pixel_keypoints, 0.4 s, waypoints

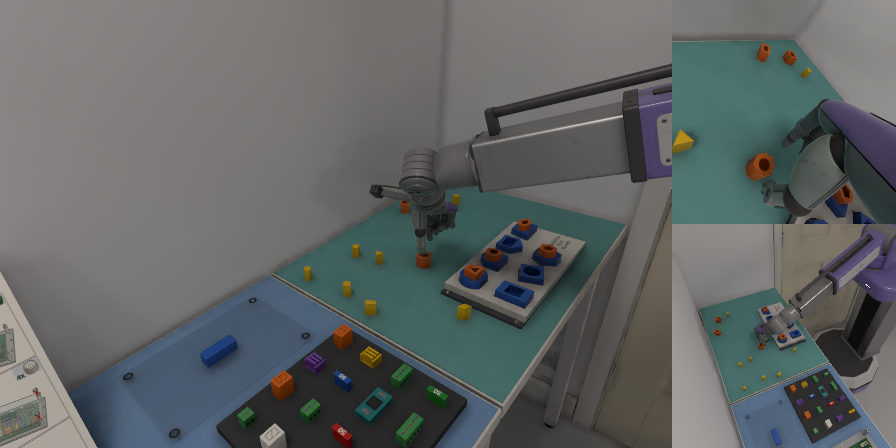R 191 38 896, 7 88 47, 44 -45 78, 23, tips 15 18 122, 15 77 123, 6 36 86, -9 32 78, -18 32 70. Base. Camera 1272, -6 -88 -47

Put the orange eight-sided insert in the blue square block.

R589454509585537512589524506t500500500i500500500m500500501r500499500l500500501 B500500500
